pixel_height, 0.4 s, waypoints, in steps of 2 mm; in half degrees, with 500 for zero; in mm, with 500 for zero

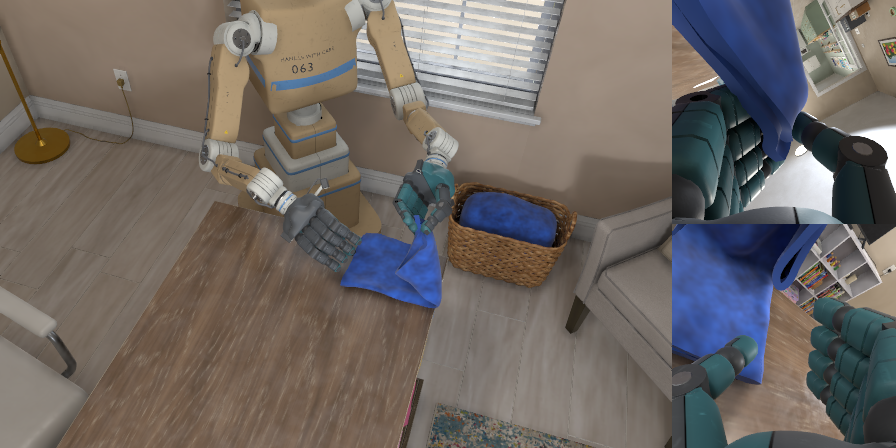R 23 1255 1076, 78 36 -51, -15 -69 -71, 54, tips 0 -41 181, 43 38 184, 14 38 184, -14 38 184, -43 38 184. L 210 1158 1069, -27 17 -95, 80 -51 -31, 1, tips 0 17 181, 43 -10 184, 14 -10 184, -14 -10 184, -43 -10 184. Camera 2145, 0 73 68, 100 0 0

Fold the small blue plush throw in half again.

R342251446512504490501t500500500i500500500m500500500r500500500l500500500 L416222492502511487499t500487495i500506497m500507497r500507497l500507497
